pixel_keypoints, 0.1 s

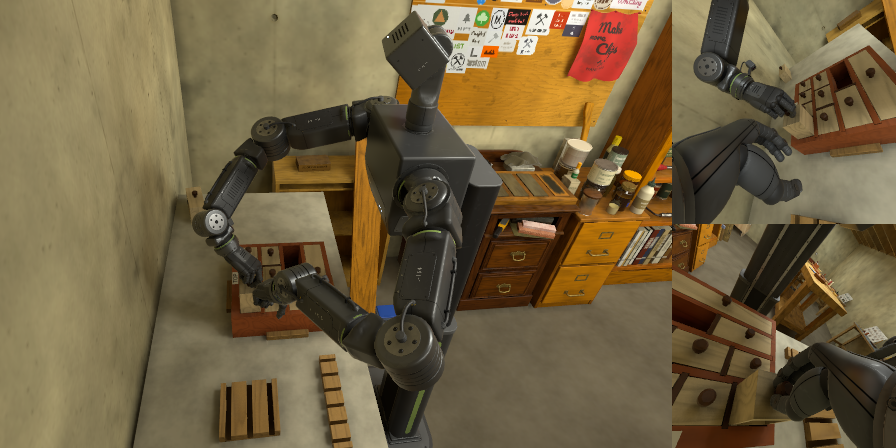R -234 155 1239, -9 79 60, 95 25 -19, 8, tips 12 28 104, 20 48 104, 5 50 105, -8 36 47, -18 35 43. L -149 202 1094, -9 78 61, 66 51 -55, 30, tips 12 -18 104, 20 -60 105, 5 -61 105, -9 -34 56, -18 -33 50. Base. Camera 1068, 9 -79 -61

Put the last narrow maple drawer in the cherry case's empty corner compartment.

R412535501409584501417587502t499512496i499496498m500490495r500499501l500500500 L438571500442633502432616498t500500500i500500500m500500500r500500500l500500500 B500500500
